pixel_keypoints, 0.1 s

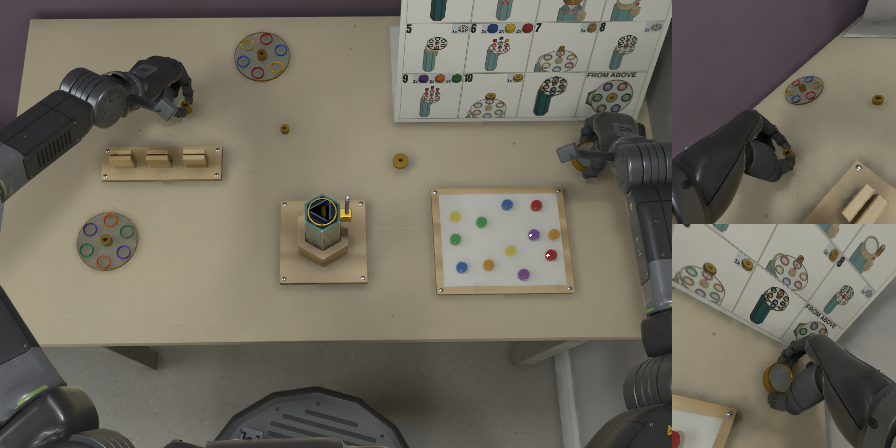R 426 -118 1166, 0 30 95, 16 -94 30, 46, tips 15 14 125, 24 75 126, 6 76 126, -10 40 66, -22 39 60. L -260 -205 1188, 20 33 92, -32 91 -26, 2, tips 15 -33 124, 17 -57 125, 6 -44 72, -10 -40 64, -21 -39 57. Base. Camera 1091, 1 -31 -95

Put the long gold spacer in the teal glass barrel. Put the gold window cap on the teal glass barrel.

R778347500749414502751374498t501512498i499497499m500495498r500500498l500500498 L318263500347326500350314499t501483494i502517493m500500497r500500497l501500497 B500500500
